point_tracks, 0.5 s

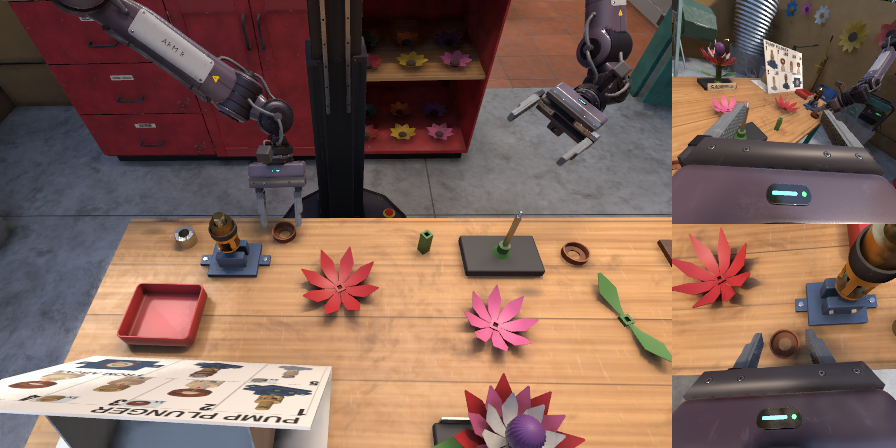R -115 -7 825, 3 97 25, -100 3 2, 61. L 373 -162 725, -79 53 -31, -61 -74 30, 110. Base. Camera 678, -4 -63 -77
0: (276.3, 161.7, 0.795)
1: (299.4, 219.0, 0.824)
2: (260.9, 220.0, 0.826)
10: (577.5, 106.5, 0.762)
11: (511.9, 111.9, 0.745)
12: (565.7, 159.3, 0.706)
base: (0.000, 0.000, 0.000)

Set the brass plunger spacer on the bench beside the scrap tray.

0: (248.0, 123.2, 0.697)
1: (274.1, 189.9, 0.725)
2: (233.1, 191.1, 0.726)
10: (577.4, 106.5, 0.762)
11: (511.8, 111.9, 0.745)
12: (565.7, 159.2, 0.705)
